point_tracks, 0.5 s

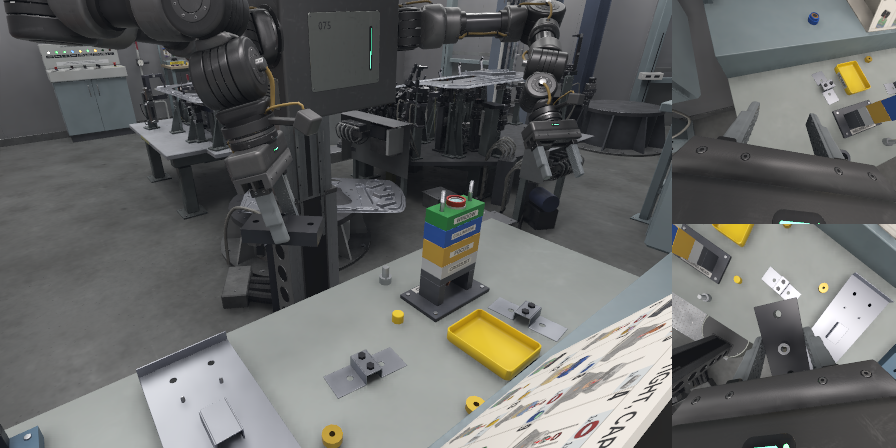R -72 0 574, 28 87 40, -14 45 -88, 52. L 504 -115 897, 11 94 -32, -99 8 -11, 66. Base. Camera 528, -2 -89 -45
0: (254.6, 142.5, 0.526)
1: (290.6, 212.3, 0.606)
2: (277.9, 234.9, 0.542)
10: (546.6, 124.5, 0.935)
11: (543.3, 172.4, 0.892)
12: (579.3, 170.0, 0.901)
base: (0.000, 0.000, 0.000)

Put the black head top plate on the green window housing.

0: (336.7, 103.4, 0.562)
1: (354.5, 173.4, 0.645)
2: (362.4, 187.4, 0.590)
10: (546.8, 124.6, 0.936)
11: (543.4, 172.5, 0.893)
12: (579.3, 170.1, 0.902)
